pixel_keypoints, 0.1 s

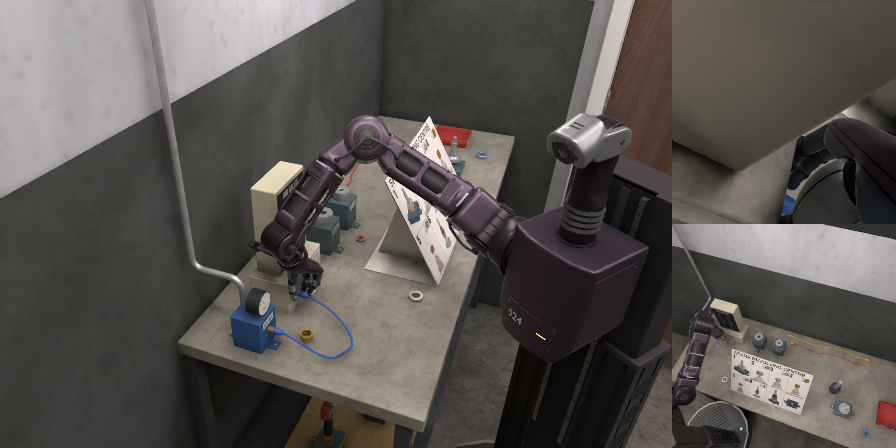R -82 155 1282, -9 90 43, 58 -31 75, 29, tips 11 19 105, 19 59 106, 2 62 105, -8 35 52, -18 33 46. Base. Camera 878, 1 -84 -54

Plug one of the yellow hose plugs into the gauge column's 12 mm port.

R467530499458605501469593497t502501500i500500500m502497500r500499502l500500500 B500500500
